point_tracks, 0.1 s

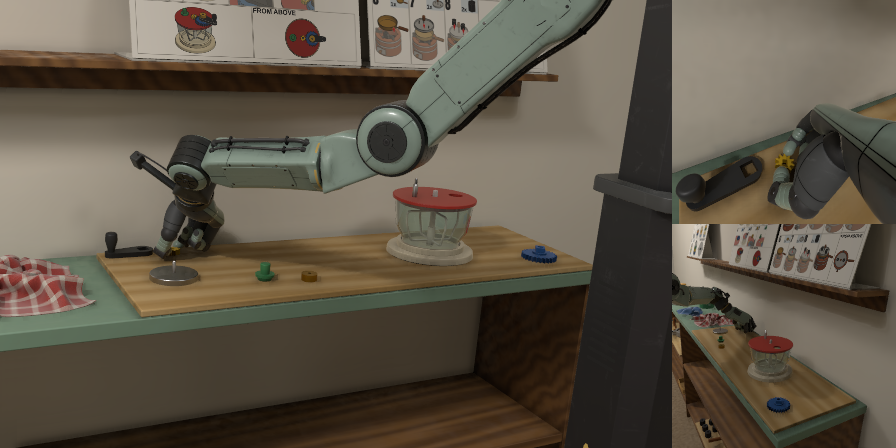R -298 54 1562, -45 81 37, 36 -21 91, 10, tips 23 35 129, 24 75 131, 8 52 82, -13 49 73. Camera 1303, 7 -96 -25
0: (196.4, 197.9, 1.517)
1: (166.3, 254.6, 1.548)
2: (175.1, 250.6, 1.575)
3: (0.023, 0.035, 0.129)
4: (0.024, 0.075, 0.131)
5: (0.008, 0.052, 0.082)
6: (-0.013, 0.049, 0.073)

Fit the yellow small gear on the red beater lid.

0: (196.4, 197.9, 1.517)
1: (167.7, 254.0, 1.553)
2: (173.7, 251.3, 1.571)
3: (0.023, 0.037, 0.127)
4: (0.025, 0.071, 0.129)
5: (0.008, 0.052, 0.079)
6: (-0.013, 0.050, 0.070)
